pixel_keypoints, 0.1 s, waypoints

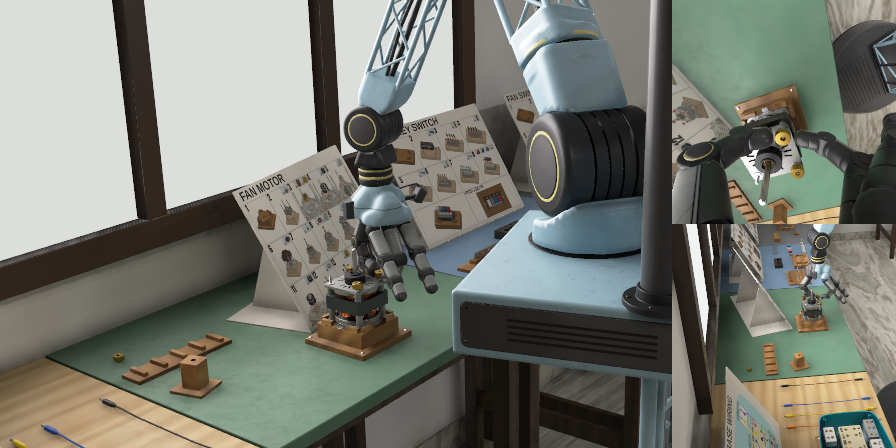R 80 95 1786, 6 96 28, 45 23 -86, 25, tips 0 -25 158, 30 124 157, 0 23 160, -30 123 158. Base. Camera 1524, -6 -96 -29

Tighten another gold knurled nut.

R540482500536571501550582499t500500500i500501499m500500500r500501499
